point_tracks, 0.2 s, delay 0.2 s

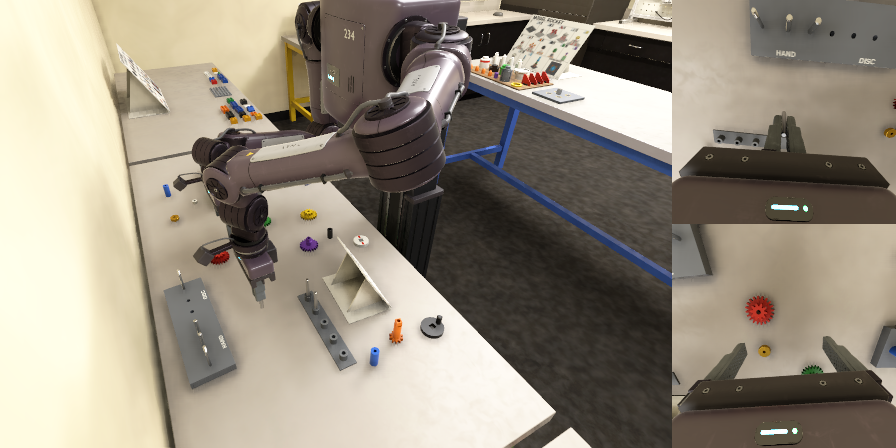R -303 -4 1031, 0 80 60, -50 -52 69, 110. L -160 141 779, 0 80 60, -49 -53 69, 7. Base. Camera 699, 0 -80 -60
0: (216.4, 183.8, 0.959)
1: (231.8, 234.4, 0.986)
2: (217.8, 209.6, 1.076)
10: (249.9, 247.3, 0.707)
11: (255.4, 287.2, 0.788)
12: (259.9, 295.6, 0.770)
base: (0.000, 0.000, 0.000)

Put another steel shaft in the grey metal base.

0: (216.3, 183.8, 0.959)
1: (231.7, 234.5, 0.987)
2: (217.8, 209.7, 1.077)
10: (212.2, 247.6, 0.706)
11: (221.8, 288.6, 0.785)
12: (224.6, 294.9, 0.771)
